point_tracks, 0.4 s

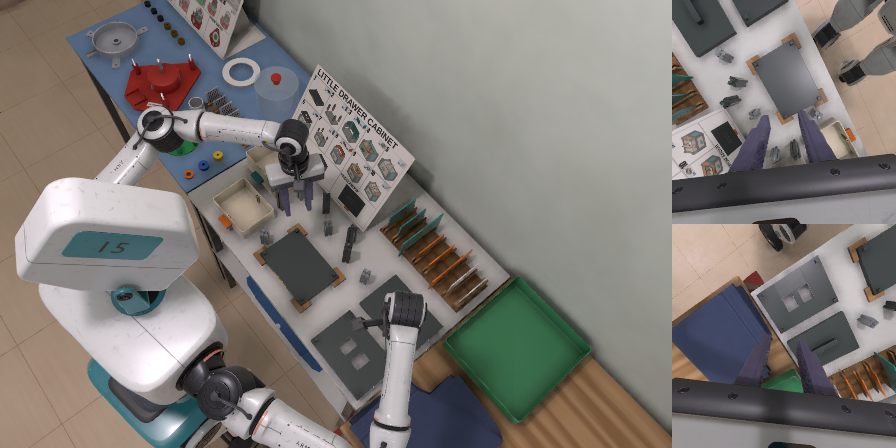R 120 273 1171, -4 46 89, 1 -89 46, 40. L -97 -42 1317, -2 55 83, -95 26 -19, 44. Base. Camera 1402, 5 -45 -89
0: (395.0, 328.9, 1.064)
1: (388.2, 356.6, 1.157)
2: (387.1, 330.4, 1.185)
10: (294.6, 177.1, 1.217)
11: (284.8, 209.7, 1.311)
12: (308.8, 203.4, 1.323)
base: (0.000, 0.000, 0.000)

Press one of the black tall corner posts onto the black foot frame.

0: (381.2, 320.7, 1.069)
1: (374.9, 348.8, 1.162)
2: (374.1, 322.9, 1.189)
10: (307.0, 163.3, 1.286)
11: (308.2, 200.2, 1.373)
12: (320.9, 183.0, 1.399)
